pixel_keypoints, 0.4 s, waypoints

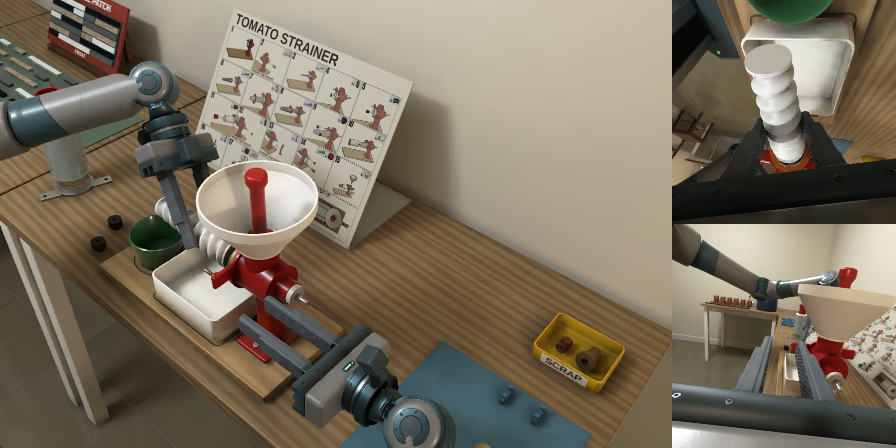R -100 122 886, -76 -43 49, 66 -48 58, 35. L -216 21 1103, 31 95 4, 62 -23 75, 51. Base. Camera 888, 2 -76 -65

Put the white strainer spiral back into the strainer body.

R492708500 L349415497386512493357526500 B500500500
